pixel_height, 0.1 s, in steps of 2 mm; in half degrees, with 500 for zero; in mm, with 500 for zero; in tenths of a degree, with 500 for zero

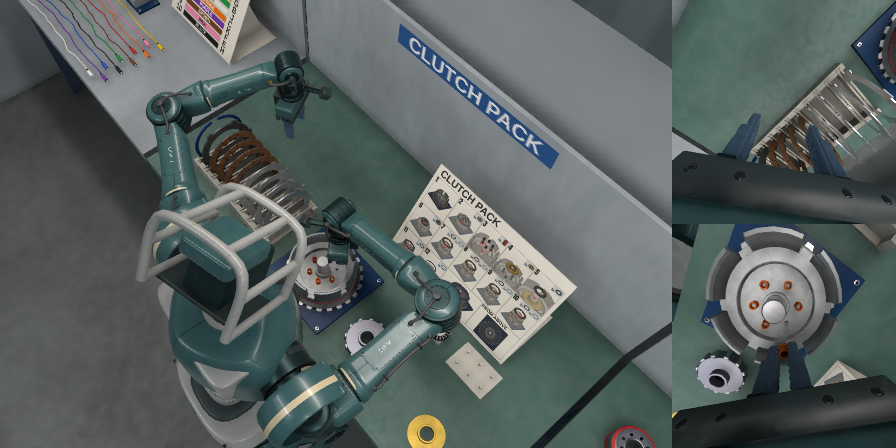R 0 1337 644, 1 100 -1, 11 1 99, 12. L -117 1245 986, 0 100 0, -36 0 -93, 58. Base. Camera 2328, -1 88 48, 100 1 0

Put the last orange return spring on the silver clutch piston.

R336258481501499501497 L294123541 B500500500
